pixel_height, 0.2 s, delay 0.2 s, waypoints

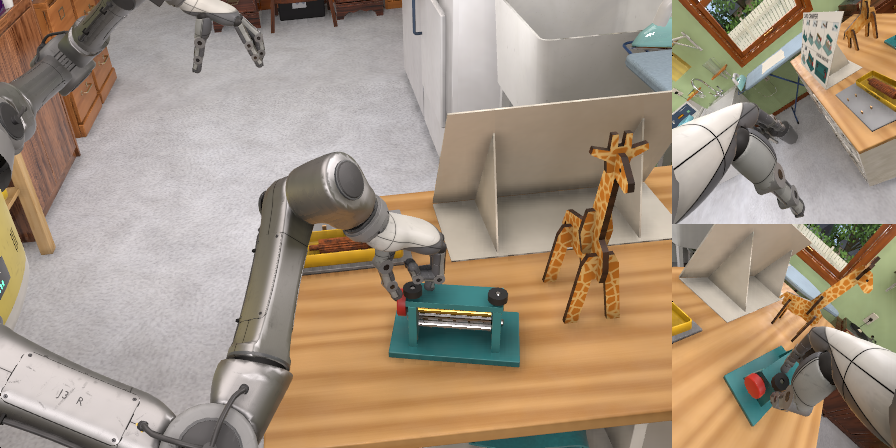R 57 646 801, 1 100 2, 97 -2 25, 19, tips 14 26 134, 16 76 136, 7 46 78, -11 44 71. L -256 492 1343, 0 100 0, -98 0 -17, 104, tips 9 10 133, 25 -112 135, 6 -113 135, -11 -113 131. Camera 758, -5 55 83, 100 8 0

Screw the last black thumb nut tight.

R412285113500487500501t500499500i500499500m500501501r500500500 L226063266500500500500
